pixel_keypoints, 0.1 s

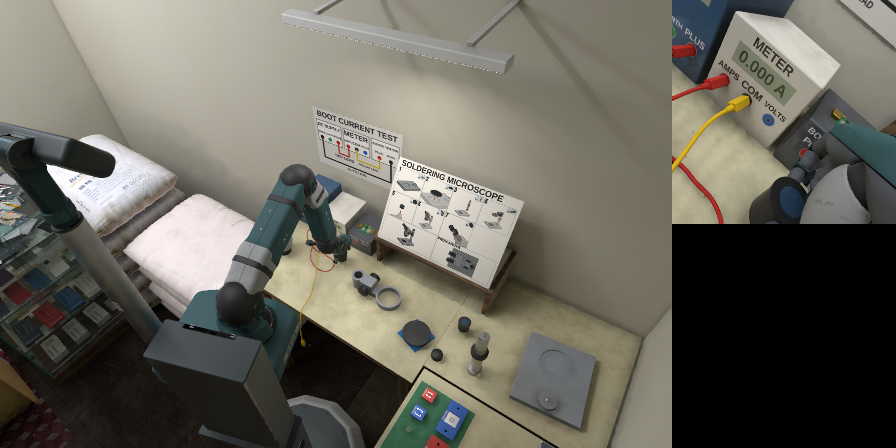R 24 121 1679, 2 66 75, 54 -64 55, 22, tips 17 21 107, 17 71 108, 7 45 63. Base. Camera 2156, -9 -69 -72

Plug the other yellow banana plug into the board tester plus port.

R503516501502549503505542498t500504499i500495499m500500500 B500500500
